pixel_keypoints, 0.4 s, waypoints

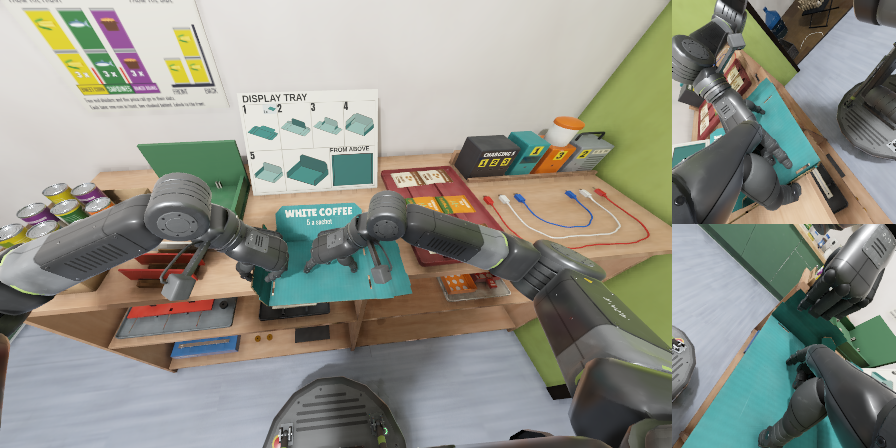R -16 112 549, -2 58 81, -100 1 -3, 71, tips 15 -13 122, 15 103 124, 6 44 74, -10 40 66, -21 39 60. L -142 110 465, -20 59 79, -98 -6 -20, 17, tips 16 -14 124, 17 -48 124, 7 -43 74, -10 -40 66, -21 -39 60. Base. Head -5 44. Camera 496, 1 -67 -74

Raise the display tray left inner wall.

R492533515508570510478571512t502505501i501488503m500500499r500500499l500499500 L428533501426577504436578497t502463491i505525487m500500495r500500495l501499496 B500500500
